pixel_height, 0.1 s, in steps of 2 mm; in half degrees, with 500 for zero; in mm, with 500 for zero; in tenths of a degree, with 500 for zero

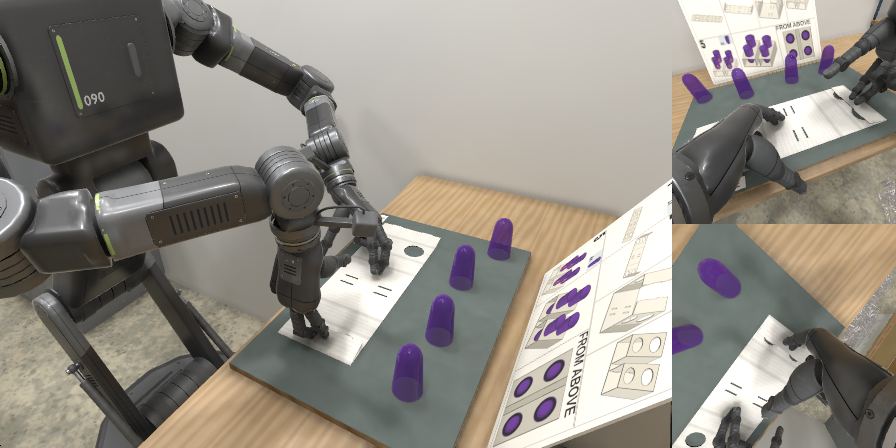R -18 440 522, 36 72 59, -37 70 -62, 96, tips 15 -12 123, 24 104 125, 7 103 125, -10 40 66, -21 39 60. L 11 480 670, -23 86 -45, -85 5 53, 96, tips 15 12 123, 24 -105 124, 6 -107 125, -10 -40 66, -21 -39 60. Base. Camera 1359, -1 52 86, 100 3 0

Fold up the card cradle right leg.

R329291464505500497500t500500500i499502499m501506500r500500500l500500500 L347262435503499504500t500500500i500500500m493505502r500500500l500500500 B500500500
